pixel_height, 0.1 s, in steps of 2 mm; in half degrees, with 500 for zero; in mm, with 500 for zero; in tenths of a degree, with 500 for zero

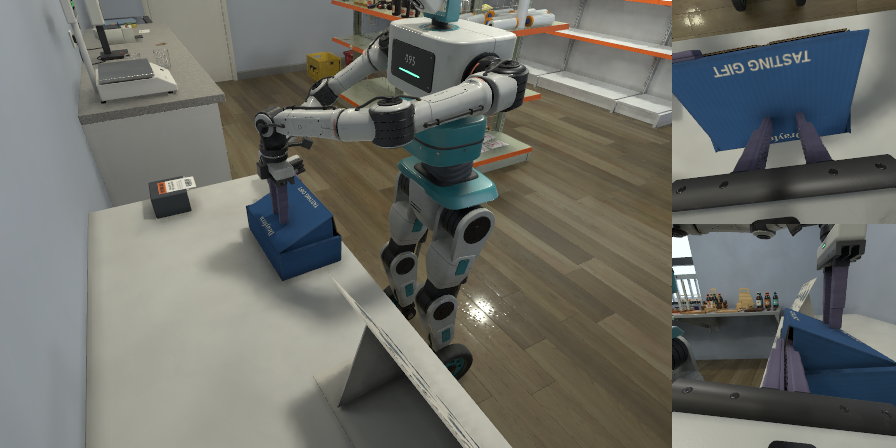R -114 633 1071, 47 1 -88, -87 19 -46, 2. L -158 617 917, -1 100 -1, 46 0 -89, 40. Base. Camera 1522, -1 58 81, 100 1 0

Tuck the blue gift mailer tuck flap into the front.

R301189444499500500498 L280213452500500500501 B500500500
